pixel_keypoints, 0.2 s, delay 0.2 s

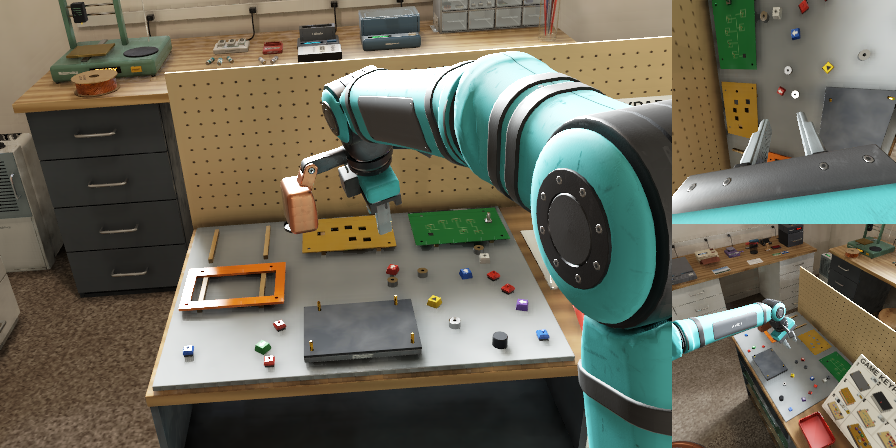R 66 -13 1078, 15 63 76, 31 70 -65, 37. Base. Camera 1412, -6 -87 -49

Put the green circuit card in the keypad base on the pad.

R562385572570458555590482552 B500500500
